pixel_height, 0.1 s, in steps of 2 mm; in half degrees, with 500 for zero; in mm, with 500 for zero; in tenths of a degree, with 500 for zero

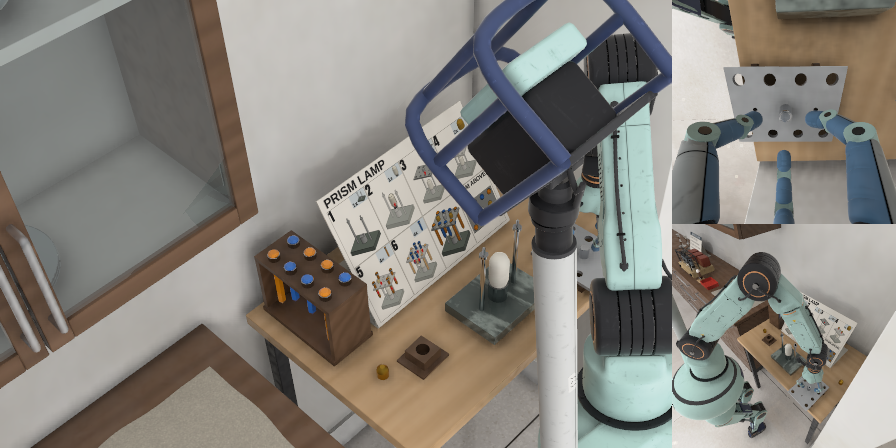R 406 1382 1350, 0 100 -1, -20 1 98, 56, tips 0 -36 146, 31 18 147, -31 18 146. Base. Camera 2231, -6 70 72, 100 9 0

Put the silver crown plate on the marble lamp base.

R587235420501499500501t500500500i500500500m500500500 B500500500
